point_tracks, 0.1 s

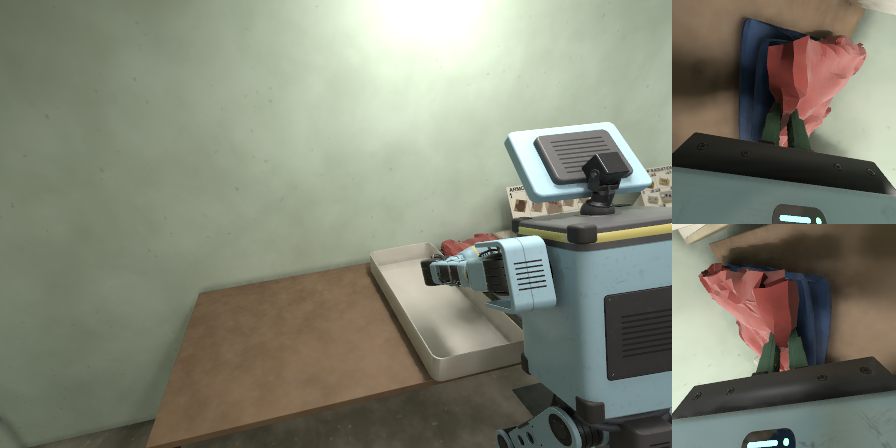R 826 158 1477, -32 39 86, 20 92 -34, 12. L 679 183 1457, 14 32 94, -20 -92 35, 11. Base. Camera 906, -9 -91 -40
0: (538.8, 249.2, 1.374)
1: (514.7, 254.4, 1.483)
2: (517.5, 261.1, 1.472)
10: (494.4, 257.7, 1.344)
11: (484.7, 260.4, 1.462)
12: (487.2, 266.9, 1.451)
base: (0.000, 0.000, 0.000)

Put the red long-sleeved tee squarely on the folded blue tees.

0: (540.1, 249.9, 1.368)
1: (516.0, 255.6, 1.476)
2: (518.4, 261.4, 1.466)
10: (495.5, 258.5, 1.338)
11: (486.0, 262.1, 1.454)
12: (487.8, 266.8, 1.446)
